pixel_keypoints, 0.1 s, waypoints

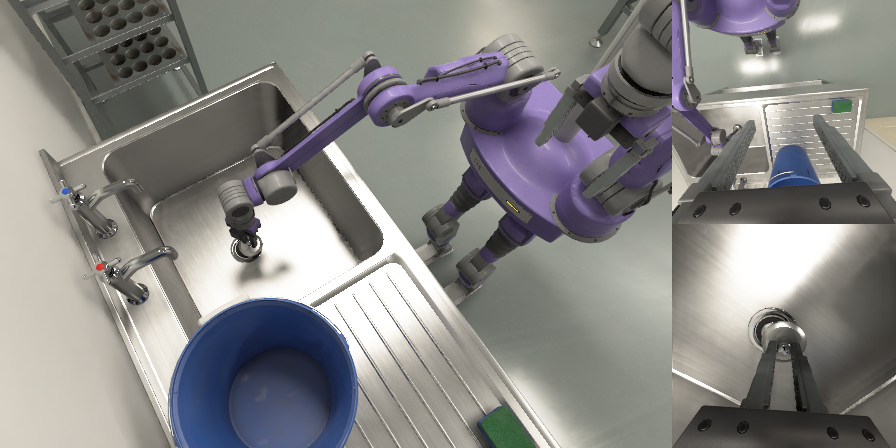R -239 49 1304, -3 44 90, 91 39 -16, 19. L 300 -79 609, -2 40 92, 53 78 -33, 80. Camera 1901, 2 -40 -92

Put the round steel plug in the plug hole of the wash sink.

R406501531409527527415531529 L782319500
